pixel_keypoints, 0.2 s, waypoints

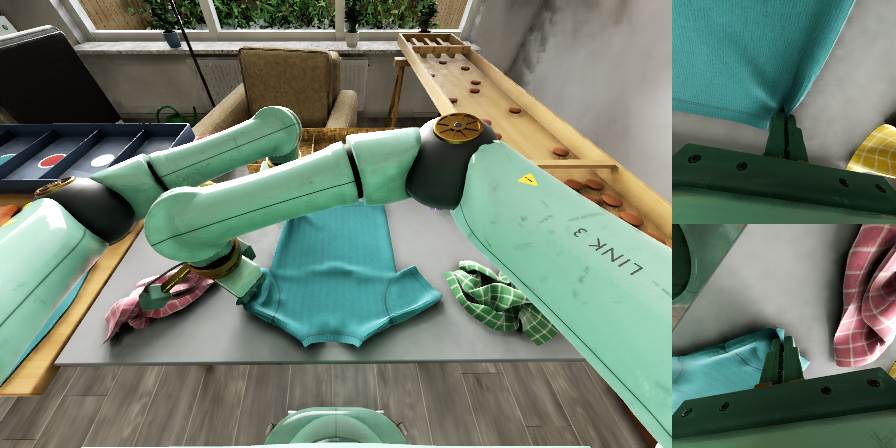R -172 127 422, -2 62 79, -86 -41 30, 3. L -107 -52 573, -2 54 84, -100 0 -2, 2. Base. Head 0 52. Camera 1205, 0 -62 -78

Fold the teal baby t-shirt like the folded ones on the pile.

R387540452414595465406588459 L453410484455463486461464487 B500500500 E500500
